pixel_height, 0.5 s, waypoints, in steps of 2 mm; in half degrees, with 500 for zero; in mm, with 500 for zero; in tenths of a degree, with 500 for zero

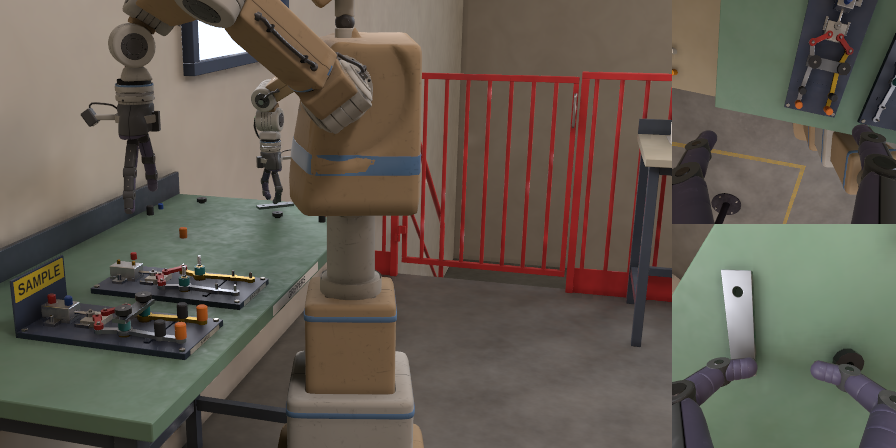R -183 585 2297, 0 100 -1, 39 -1 -92, 45, tips 0 -31 130, 0 31 130. L -315 320 1312, 0 100 0, 3 0 100, 126, tips 0 75 146, 0 -74 147. Base. Camera 1472, 0 27 96, 100 0 0

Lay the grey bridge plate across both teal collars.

R274201437501499501501t500500500i500501500 L140193576 B500500500
